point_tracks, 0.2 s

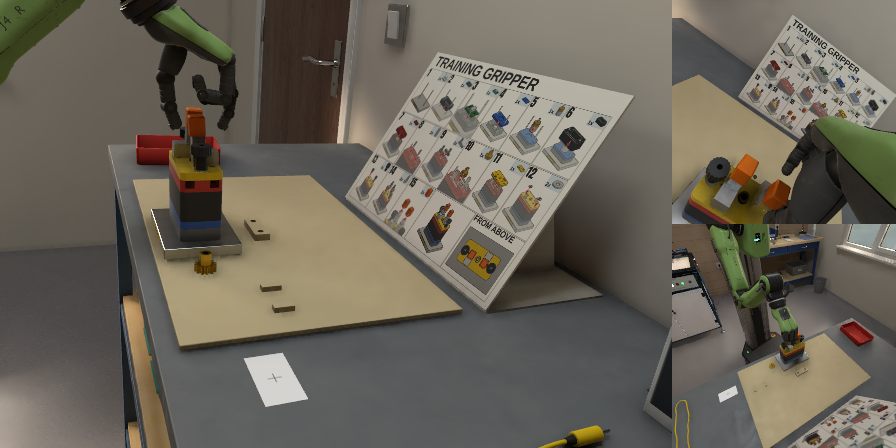R -172 -133 752, -10 93 36, 92 -5 38, 28, tips 15 17 124, 15 76 125, 6 44 74, -10 40 66. Base. Camera 340, 9 -93 -36
0: (200.4, 18.5, 0.709)
1: (179.6, 117.9, 0.743)
2: (217.7, 118.4, 0.761)
3: (0.015, 0.017, 0.124)
4: (0.015, 0.076, 0.125)
5: (0.006, 0.044, 0.074)
6: (-0.010, 0.040, 0.066)
base: (0.000, 0.000, 0.000)

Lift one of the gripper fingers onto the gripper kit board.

0: (199.5, 22.1, 0.710)
1: (179.0, 121.1, 0.745)
2: (217.1, 121.5, 0.763)
3: (0.015, 0.018, 0.124)
4: (0.014, 0.076, 0.125)
6: (-0.010, 0.041, 0.066)
base: (0.000, 0.000, 0.001)
